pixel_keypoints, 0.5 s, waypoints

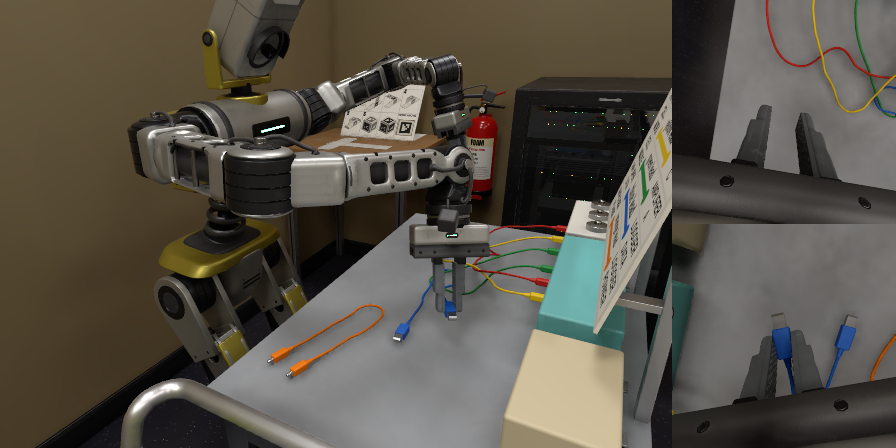R 172 121 706, 3 100 7, -100 2 1, 15. L 287 -136 1046, 28 94 22, -51 33 -80, 25. Base. Camera 1292, -3 -93 -37

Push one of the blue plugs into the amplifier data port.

R612488514626600521614604512 B500500500
